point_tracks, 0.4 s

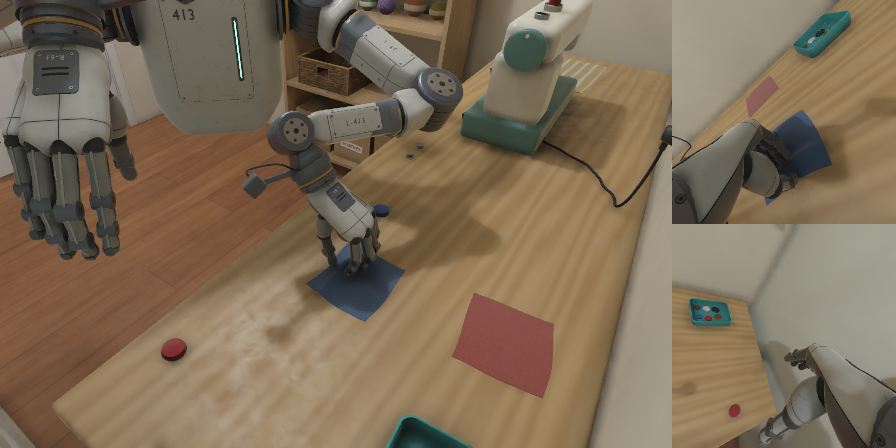R -209 -20 413, -1 78 63, 17 62 -76, 96, tips 15 -12 123, 21 106 124, 4 106 125, -13 107 122, -28 104 102. L 11 64 700, 1 76 65, -82 -37 44, 21, tips 15 -26 125, 21 -61 126, 4 -62 126, -12 -63 122, -28 -65 109. Camera 506, 1 -78 -63
0: (68.2, 77.5, 0.337)
1: (127.2, 169.8, 0.457)
2: (100.8, 241.8, 0.368)
3: (0.015, -0.012, 0.123)
4: (0.021, 0.106, 0.124)
5: (0.004, 0.106, 0.125)
6: (-0.013, 0.107, 0.122)
7: (-0.028, 0.104, 0.102)
10: (342.3, 203.9, 0.622)
11: (331.8, 257.5, 0.709)
12: (352.6, 267.8, 0.691)
13: (0.015, -0.026, 0.125)
14: (0.021, -0.061, 0.126)
15: (0.004, -0.062, 0.126)
16: (-0.012, -0.063, 0.122)
17: (-0.028, -0.065, 0.109)

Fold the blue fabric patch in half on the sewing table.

0: (68.4, 78.2, 0.337)
1: (127.3, 170.2, 0.457)
2: (101.0, 242.5, 0.368)
10: (346.0, 206.3, 0.621)
11: (340.2, 262.0, 0.704)
12: (351.2, 267.5, 0.694)
13: (0.015, -0.037, 0.124)
14: (0.021, -0.051, 0.126)
15: (0.004, -0.054, 0.126)
16: (-0.012, -0.055, 0.122)
17: (-0.028, -0.056, 0.109)
